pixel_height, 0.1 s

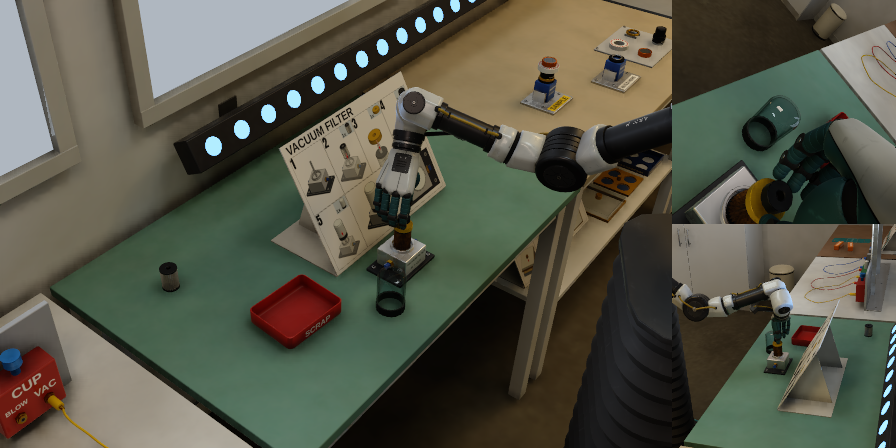R 137 1031 1330, 0 100 1, -32 1 -95, 30, tips 16 26 124, 22 72 126, 3 69 125, -12 66 121, -27 68 110. Base. Camera 1161, 0 62 78, 100 0 0

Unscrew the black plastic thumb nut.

R403215130500551500504t499496500i500499500m500503500r500506500l500506500 B500500500
